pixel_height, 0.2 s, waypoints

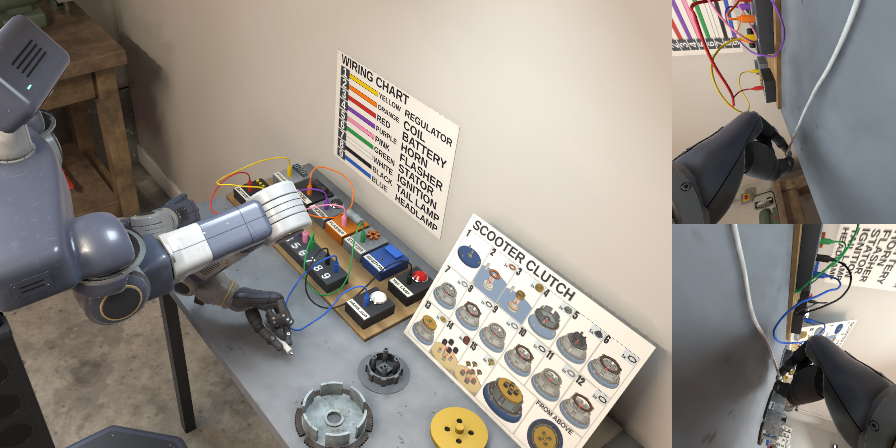R -69 1083 941, 51 55 -66, 81 -4 58, 0, tips 14 36 125, 16 58 126, 7 44 69, -10 40 61, -21 39 55. L -353 1079 1318, -44 60 67, -82 4 -57, 0, tips 14 -36 125, 16 -58 126, 7 -44 68, -9 -40 61, -21 -40 55. Base. Camera 1114, 2 63 77, 100 -4 0

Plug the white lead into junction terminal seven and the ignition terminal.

R289325061499500499500t501505498i501493498m500500498r500501498l500501498 L176207076487504491501t501494499i500506498m500500498r500500499l500500499 B500500500
